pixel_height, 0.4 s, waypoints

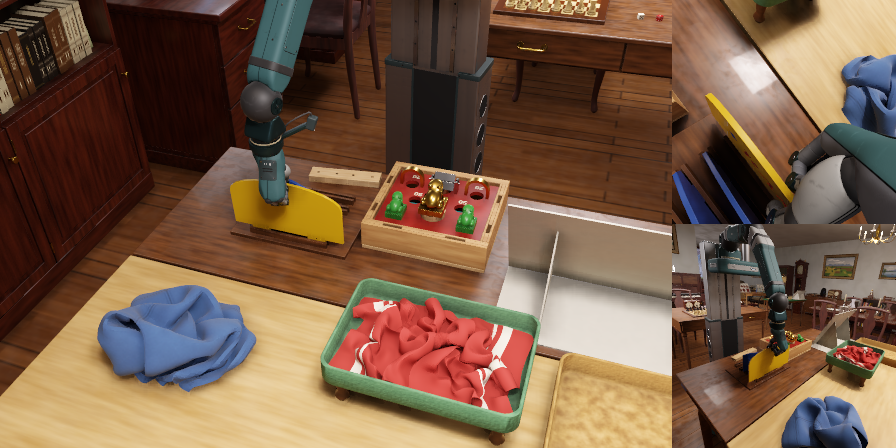R -142 849 1174, 12 80 59, -16 60 -78, 0, tips 13 36 120, 20 37 70, 5 36 70. Base. Camera 972, -3 62 78, 100 5 0

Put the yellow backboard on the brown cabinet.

R285194122t501503500i500500500m500500500 B500500500
